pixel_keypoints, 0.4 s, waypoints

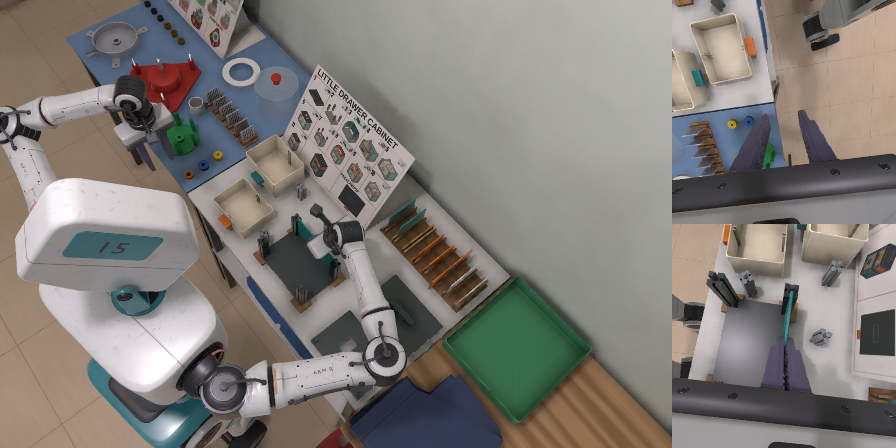R -57 45 1431, -33 8 94, 78 -55 32, 3. L -462 -168 1357, -5 45 89, -78 54 -32, 44. Base. Camera 1402, 5 -45 -89

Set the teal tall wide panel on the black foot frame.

R492523510476528510481524508 L312362500314413500335394500 B500500500
